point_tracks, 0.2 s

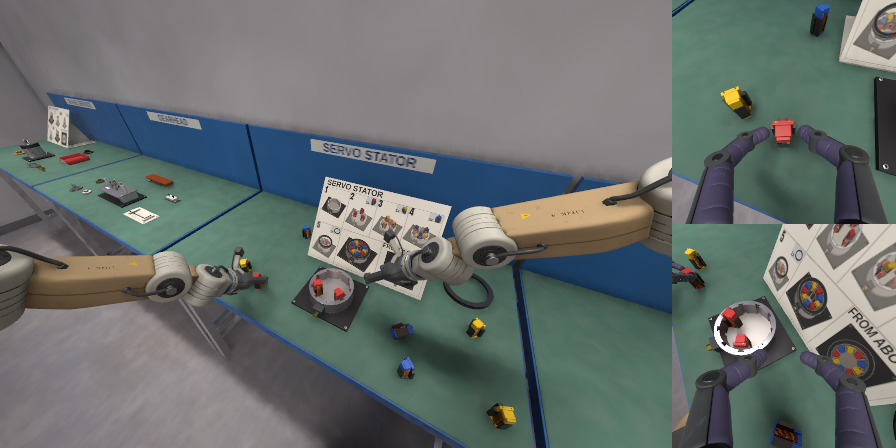R 108 127 598, -34 27 90, 85 -32 42, 37, tips 0 -27 146, 0 27 147. L -255 167 705, 11 16 98, 99 9 -12, 33, tips 0 25 146, 0 -24 147. Base. Head -1 37. Camera 612, 0 -80 -60
0: (403.1, 266.3, 0.490)
1: (366.9, 275.0, 0.586)
2: (383.5, 266.3, 0.610)
3: (0.000, -0.027, 0.146)
4: (0.000, 0.027, 0.147)
10: (232.8, 279.3, 0.587)
11: (261.8, 277.1, 0.701)
12: (246.0, 275.1, 0.708)
13: (0.000, 0.025, 0.146)
14: (0.000, -0.024, 0.147)
base: (0.000, 0.000, 0.000)
head: (-0.023, 0.640)

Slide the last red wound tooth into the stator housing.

0: (403.0, 266.3, 0.490)
1: (366.8, 275.0, 0.586)
2: (383.6, 266.2, 0.611)
10: (232.7, 279.3, 0.587)
11: (261.3, 277.1, 0.701)
12: (246.4, 275.2, 0.707)
13: (0.000, 0.022, 0.146)
14: (0.000, -0.022, 0.147)
